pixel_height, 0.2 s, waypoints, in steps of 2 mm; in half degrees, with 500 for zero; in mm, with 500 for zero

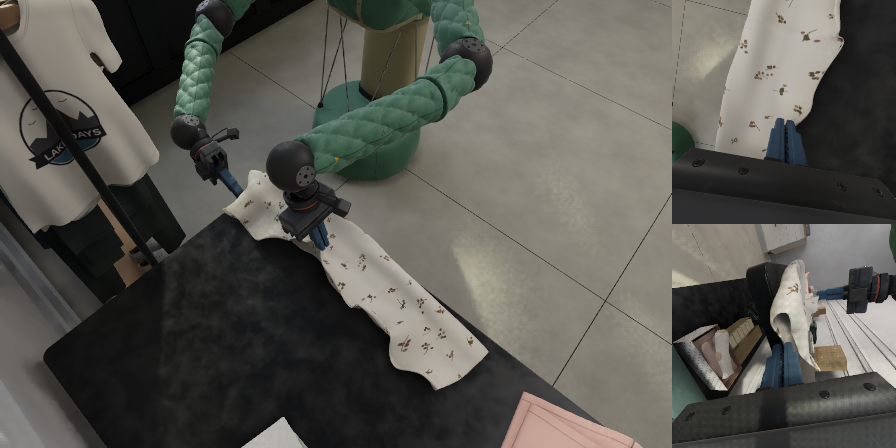R -222 849 647, 65 22 -73, 15 -98 -16, 3. L -17 781 466, 24 96 -15, -67 5 -74, 2. Camera 1680, 1 84 55, 100 -2 0

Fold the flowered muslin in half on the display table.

R237192414500500500497 L321242449500500500501
